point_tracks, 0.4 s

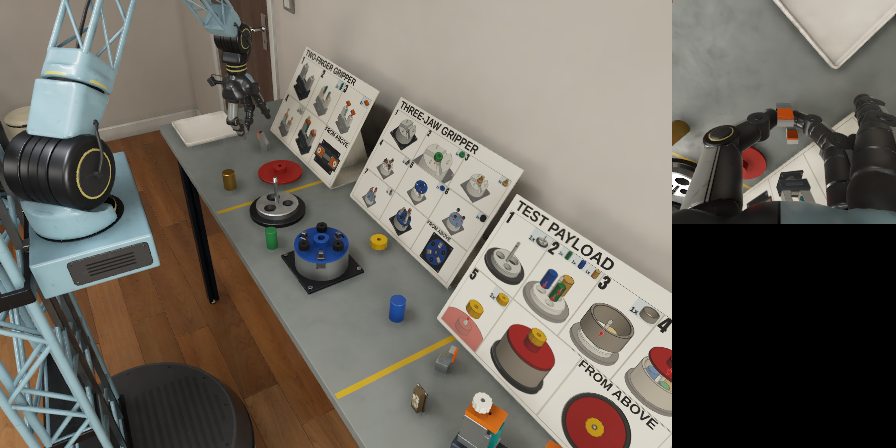R -292 -306 1562, -1 80 61, 36 -56 74, 11, tips 0 -18 175, 30 99 175, 0 16 178, -30 108 171. Camera 784, 0 -79 -61
0: (238.3, 89.5, 1.489)
1: (240.1, 128.0, 1.550)
2: (245.0, 124.0, 1.573)
3: (0.000, -0.018, 0.175)
4: (0.030, 0.099, 0.175)
5: (0.000, 0.016, 0.178)
6: (-0.030, 0.108, 0.171)

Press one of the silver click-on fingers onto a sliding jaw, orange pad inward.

0: (238.3, 84.6, 1.477)
1: (240.9, 123.0, 1.542)
2: (244.2, 120.3, 1.558)
3: (0.000, 0.009, 0.160)
5: (0.000, -0.028, 0.151)
